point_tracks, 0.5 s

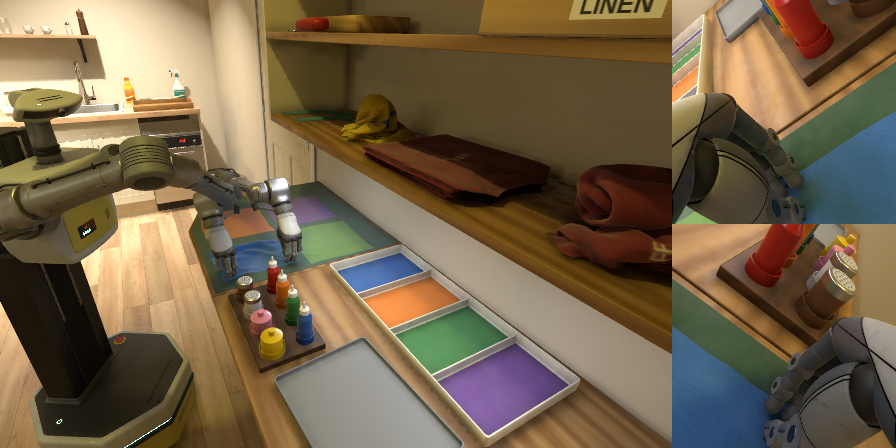R -341 152 1177, -2 89 46, 48 41 -77, 5, tips 17 40 134, 26 61 135, 7 62 135, -11 44 71. L -165 112 1261, -2 89 46, -49 -41 77, 7, tips 16 -38 135, 25 -62 135, 7 -62 135, -11 -43 72. Base. Camera 699, 2 -89 -46
0: (224.0, 237.8, 1.122)
1: (227.3, 268.5, 1.187)
2: (229.3, 272.4, 1.167)
3: (0.017, 0.040, 0.134)
4: (0.026, 0.061, 0.135)
5: (0.007, 0.062, 0.135)
6: (-0.011, 0.044, 0.071)
10: (285.4, 224.6, 1.206)
11: (285.3, 253.7, 1.271)
12: (288.4, 257.5, 1.251)
13: (0.016, -0.038, 0.135)
14: (0.025, -0.062, 0.135)
15: (0.007, -0.062, 0.135)
16: (-0.011, -0.043, 0.072)
base: (0.000, 0.000, 0.000)

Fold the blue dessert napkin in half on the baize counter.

0: (226.1, 242.1, 1.103)
1: (229.3, 273.0, 1.168)
2: (231.5, 277.2, 1.148)
3: (0.017, 0.040, 0.135)
4: (0.026, 0.061, 0.136)
10: (288.0, 228.0, 1.187)
11: (288.1, 257.7, 1.251)
12: (290.9, 261.2, 1.233)
13: (0.018, -0.042, 0.134)
14: (0.025, -0.063, 0.135)
